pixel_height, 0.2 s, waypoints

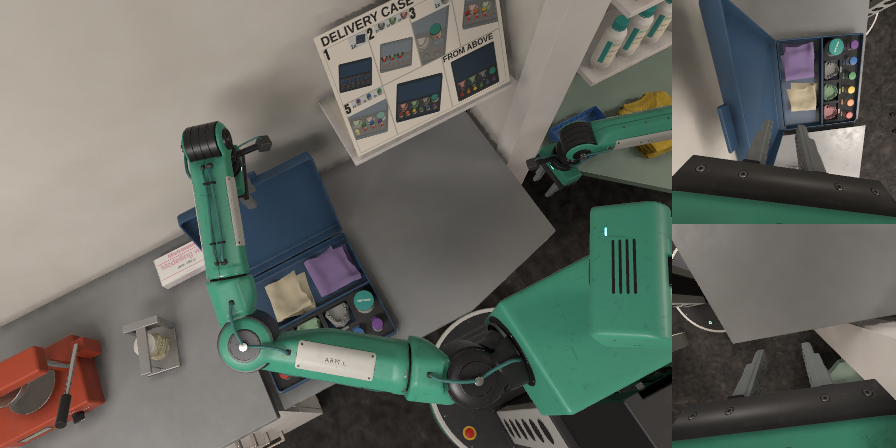R 404 1260 596, -13 99 -6, -43 0 90, 45. L -323 940 458, 9 99 -7, 19 -8 -98, 30. Base. Camera 1365, -13 92 37, 99 14 0

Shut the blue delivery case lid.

R543184106 L241184425498487499497 B500500500
